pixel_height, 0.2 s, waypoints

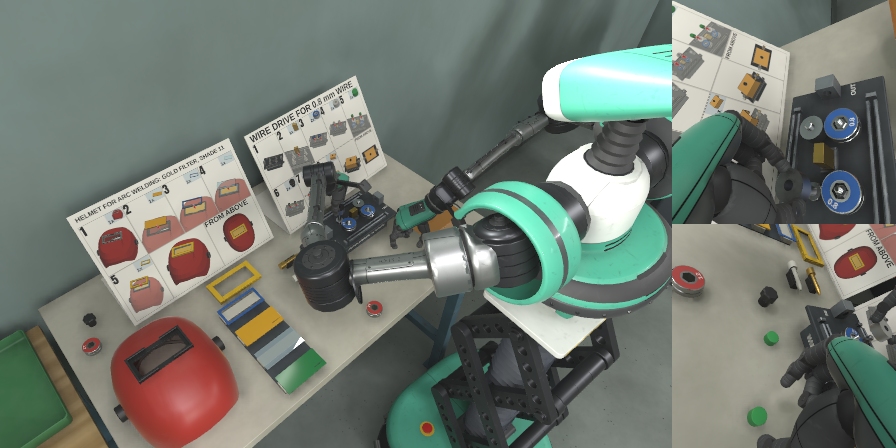R 185 972 831, 0 100 -1, -100 0 -6, 32, tips 15 14 124, 15 79 125, 6 44 74, -10 40 66, -22 39 59. L 6 922 921, -1 100 0, -29 0 -96, 15, tips 15 -26 124, 15 -66 125, 6 -45 63, -10 -43 56, -22 -42 51. Base. Camera 1032, 0 73 68, 100 0 0

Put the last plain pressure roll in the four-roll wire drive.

R406243059500500500501t500500500i500500500m500500500r500501500l500500500 L339206106500500500485t501486496i502513496m500500500r500501500l500500500 B500500500
